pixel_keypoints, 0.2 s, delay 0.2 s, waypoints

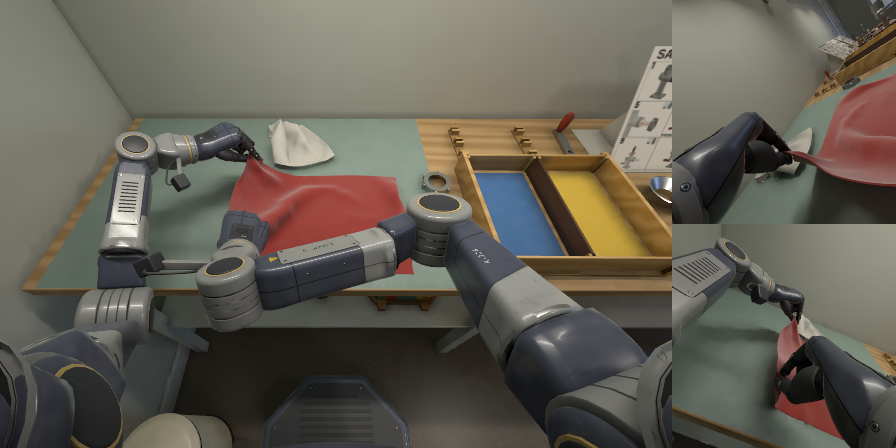R -198 38 552, -32 33 89, 5 -93 36, 0, tips 16 43 122, 17 51 124, 6 45 63, -10 43 56, -22 42 51. L -199 -162 694, 47 20 86, -67 71 21, 0, tips 13 -42 125, 17 -52 126, 6 -45 63, -10 -43 56, -22 -41 51. Base. Head 0 55. Camera 1431, 0 -57 -82

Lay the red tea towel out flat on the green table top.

R384511535387544531389530531t503525488i505475486m500500500r500500499l500500500 L368378532408414526413405526t506463482i507535480m500500500r500500500l500500501 B500500500
